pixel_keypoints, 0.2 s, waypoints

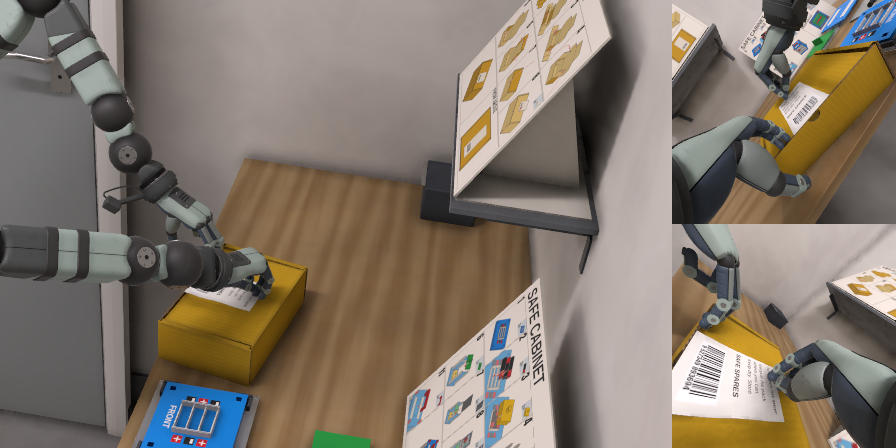R -137 103 1546, 14 62 77, 73 -59 34, 0, tips 12 42 101, 22 40 104, 3 40 105, -11 42 103. L -239 52 1625, 7 87 49, -94 -11 32, 49, tips 12 -8 104, 20 -70 105, 5 -69 105, -9 -34 55. Base. Camera 1812, 10 -83 -54

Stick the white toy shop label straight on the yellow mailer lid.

R399533502411606502421594502t496495502i500501501m500500501r500501500 L349452501342541501375549502t500500500i500500500m500501501r500500500 B500500500
